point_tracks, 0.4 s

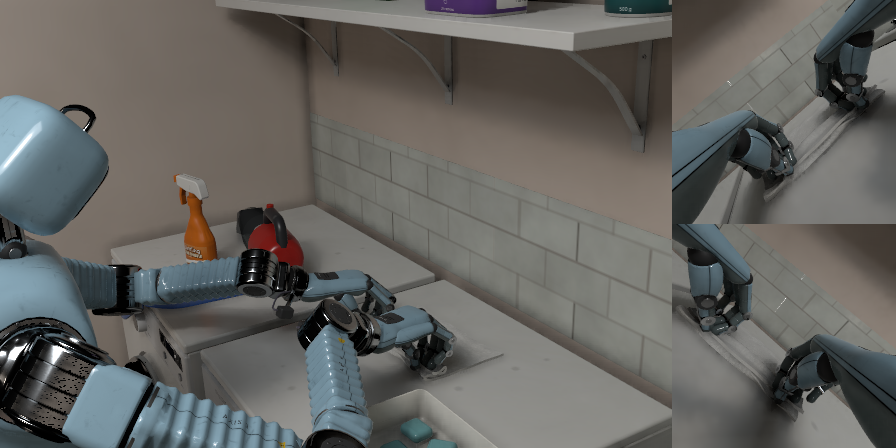R 141 227 1323, 26 84 48, 73 -49 47, 0, tips 16 78 125, 24 93 127, 7 94 127, -11 91 122, -28 93 106. L 69 187 1445, 31 87 39, -91 39 -16, 0, tips 16 -83 125, 25 -93 128, 7 -96 128, -11 -90 122, -28 -93 106. Camera 695, -6 -94 -34
0: (403.3, 301.1, 1.266)
1: (414.4, 360.8, 1.318)
2: (422.5, 354.0, 1.327)
3: (0.016, 0.078, 0.125)
4: (0.024, 0.093, 0.127)
5: (0.007, 0.094, 0.127)
6: (-0.011, 0.091, 0.122)
7: (-0.028, 0.093, 0.106)
10: (352.8, 269.3, 1.398)
11: (367.3, 326.3, 1.444)
12: (377.0, 321.8, 1.447)
13: (0.016, -0.083, 0.125)
14: (0.025, -0.093, 0.128)
15: (0.007, -0.096, 0.128)
16: (-0.011, -0.090, 0.122)
17: (-0.028, -0.093, 0.106)

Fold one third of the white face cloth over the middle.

0: (405.6, 298.3, 1.266)
1: (415.1, 359.1, 1.317)
2: (423.2, 352.7, 1.326)
4: (0.025, 0.092, 0.126)
5: (0.007, 0.093, 0.127)
6: (-0.011, 0.090, 0.122)
7: (-0.027, 0.092, 0.106)
10: (354.7, 266.5, 1.398)
11: (367.4, 324.2, 1.443)
12: (377.2, 320.0, 1.446)
13: (0.016, -0.085, 0.124)
14: (0.025, -0.091, 0.127)
15: (0.007, -0.093, 0.127)
17: (-0.028, -0.092, 0.106)
